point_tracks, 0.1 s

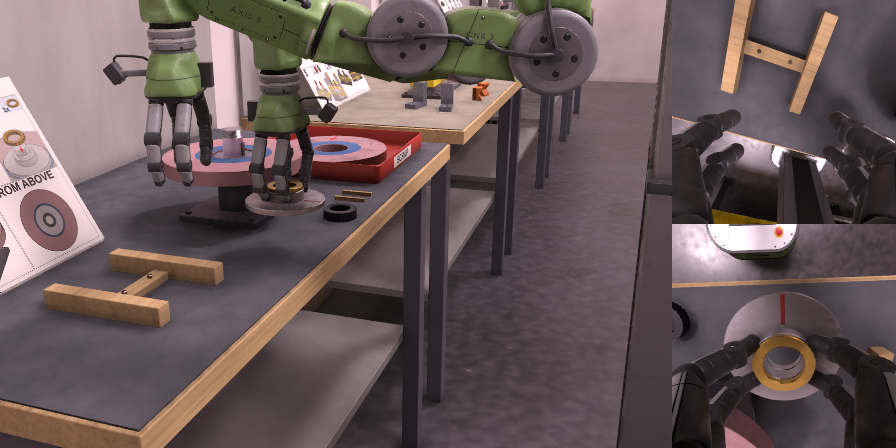R -80 -55 1203, 2 95 32, -37 31 -88, 40, tips 20 -28 146, 18 28 146, -18 27 146, -18 -28 146. L -203 -79 1035, 2 94 33, 8 -33 94, 80, tips 18 48 147, 18 -48 147, -18 -48 147, -18 48 147. Base. Camera 439, -2 -95 -33
0: (279.7, 110.4, 1.164)
1: (291.4, 182.5, 1.229)
2: (274.7, 193.0, 1.176)
3: (0.020, -0.028, 0.146)
4: (0.018, 0.028, 0.146)
5: (-0.018, 0.027, 0.146)
6: (-0.018, -0.028, 0.146)
10: (174.0, 72.8, 0.996)
11: (191.7, 154.6, 1.082)
12: (171.7, 174.0, 0.988)
13: (0.018, 0.048, 0.147)
14: (0.018, -0.048, 0.147)
15: (-0.018, -0.048, 0.147)
16: (-0.018, 0.048, 0.147)
base: (0.000, 0.000, 0.000)

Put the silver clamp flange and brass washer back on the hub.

0: (278.3, 91.6, 1.154)
1: (288.4, 166.4, 1.213)
2: (275.7, 173.8, 1.173)
3: (0.019, 0.001, 0.134)
4: (0.018, -0.013, 0.127)
5: (-0.018, -0.013, 0.126)
6: (-0.018, 0.013, 0.126)
10: (174.5, 72.6, 0.996)
11: (192.1, 154.4, 1.082)
12: (172.2, 173.7, 0.988)
14: (0.018, -0.047, 0.147)
16: (-0.018, 0.047, 0.147)
